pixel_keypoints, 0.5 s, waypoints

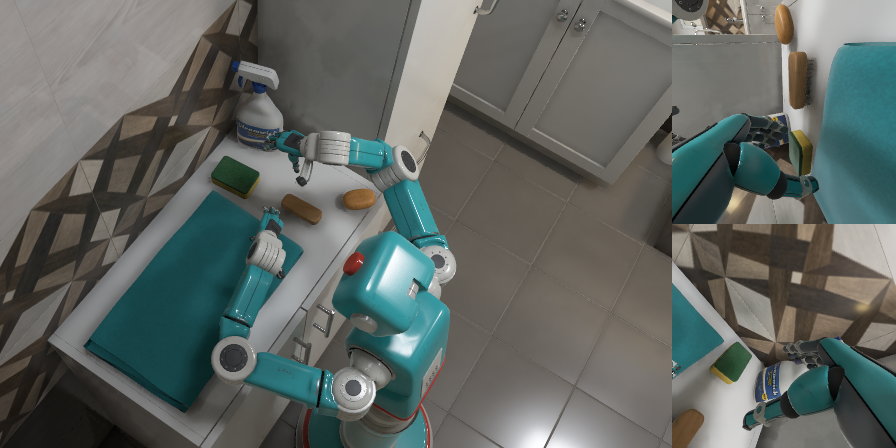R -110 -132 1519, -26 34 90, -80 -60 -1, 63, tips 10 -8 81, 14 69 82, 3 70 83, -8 70 80, -19 69 68. L -156 8 1596, -52 -4 85, -59 73 -34, 50, tips 10 -1 82, 14 -61 83, 3 -61 83, -8 -61 80, -19 -62 71. Camera 1513, 9 -45 -89

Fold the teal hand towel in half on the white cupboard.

R458361500 L459495533421510529446476532t500500501i500500500m500501500r500500500l500500500
